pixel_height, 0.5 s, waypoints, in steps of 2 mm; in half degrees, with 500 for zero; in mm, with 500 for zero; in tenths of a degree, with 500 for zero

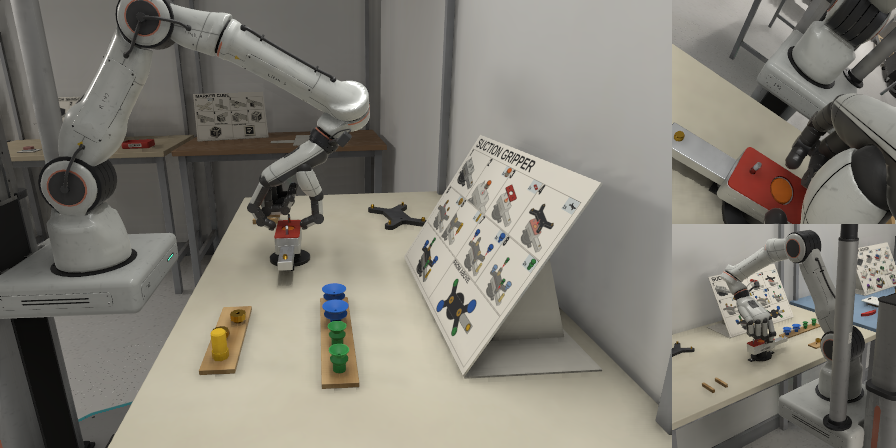R -112 333 977, -1 100 -3, -100 -1 -4, 31, tips 23 30 156, 23 102 159, 9 62 105, -14 57 93, -30 55 84. Base. Camera 1253, -1 31 95, 100 2 0

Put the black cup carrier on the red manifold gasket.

R286202490500500500501t500500500i500500500m500500500r500500500l501500500 B500500500
